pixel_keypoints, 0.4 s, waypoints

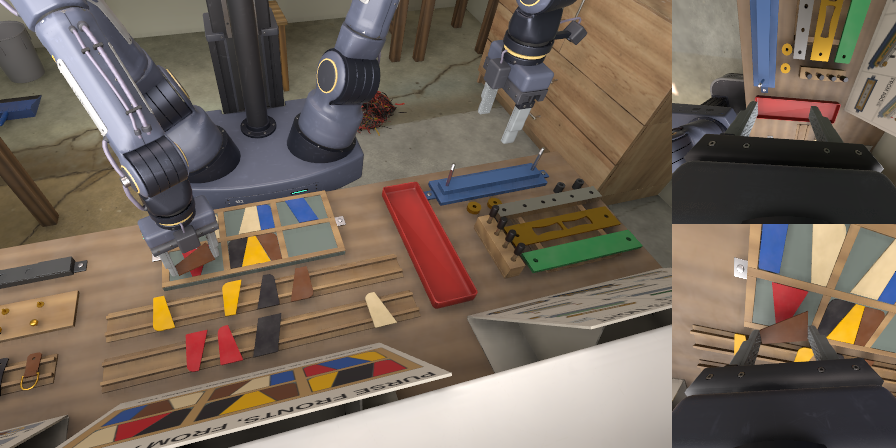R -258 63 754, -3 64 77, 84 -41 37, 68. L 282 -180 729, -2 63 77, 26 75 -61, 75. Camera 674, 2 -64 -77

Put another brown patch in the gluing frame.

R338469523333536538378531505 L684249500
